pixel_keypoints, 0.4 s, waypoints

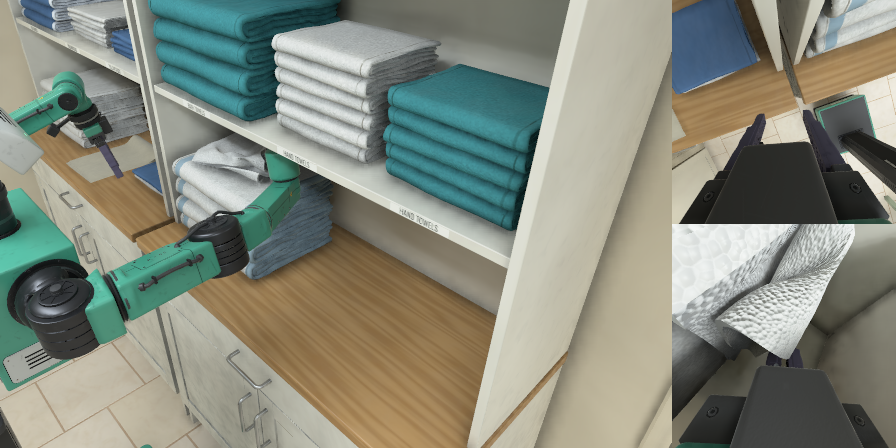R -153 -214 1325, -17 -36 92, -50 -77 -39, 6. L -575 -146 1365, 22 75 63, 48 48 -74, 55. Camera 810, 0 -84 -55

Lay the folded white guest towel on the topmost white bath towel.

R443389503442380502439372505 L257355500
